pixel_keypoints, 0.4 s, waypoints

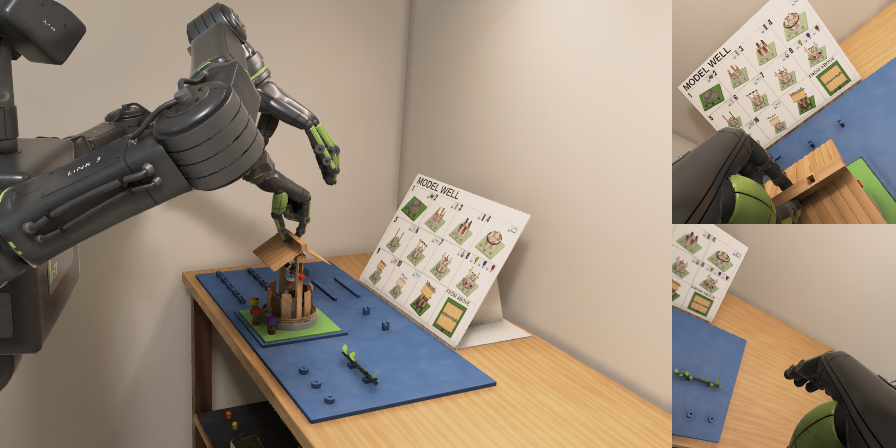R -69 -73 1052, -4 96 26, 99 0 16, 96, tips 15 -12 123, 21 106 124, 4 106 125, -13 107 122, -28 104 102. L -88 22 1428, -1 96 28, -90 12 -42, 1, tips 15 -35 124, 16 -58 125, 7 -45 63, -10 -42 56, -22 -41 51. Base. Camera 601, 4 -96 -26

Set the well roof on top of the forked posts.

R455301500413423500491425500t500500500 L455430501451518501458516500t501492497i501507498m500500500r500500500l501500500 B500500500
